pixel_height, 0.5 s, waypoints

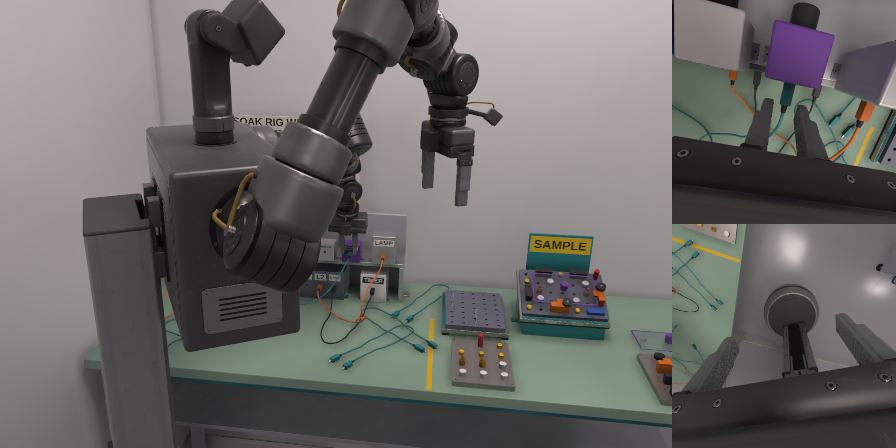R 197 325 1108, 0 100 0, 35 0 -94, 110. L 37 697 1750, 4 98 22, 99 0 -17, 25. Base. Camera 883, 0 33 94, 100 0 0

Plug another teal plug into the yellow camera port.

R443189559500500500500 L306262174496543502505 B500500500
